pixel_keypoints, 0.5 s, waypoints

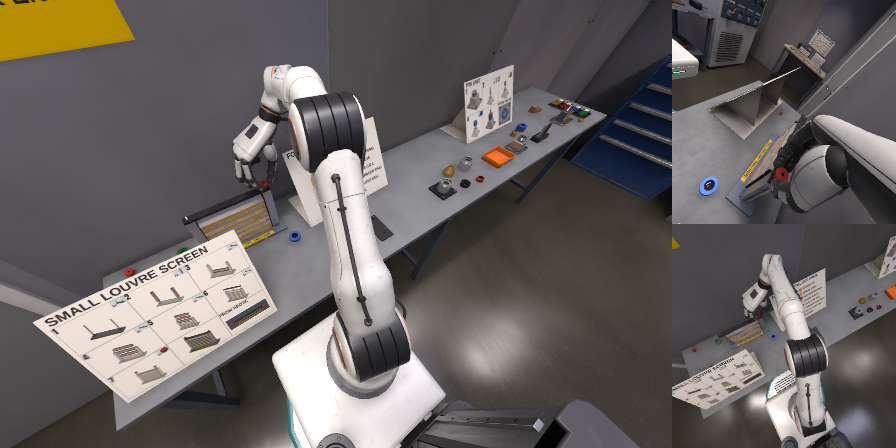R -237 -140 798, 0 62 78, -76 51 -40, 19, tips 22 48 176, 34 85 178, 9 90 177, -14 59 80, -31 59 72. Base. Head -34 52. Camera 778, 0 -62 -79

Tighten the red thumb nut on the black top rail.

R418389499431434493424437507t501513497i499493498m499495499r499502499l500500500 B500500500
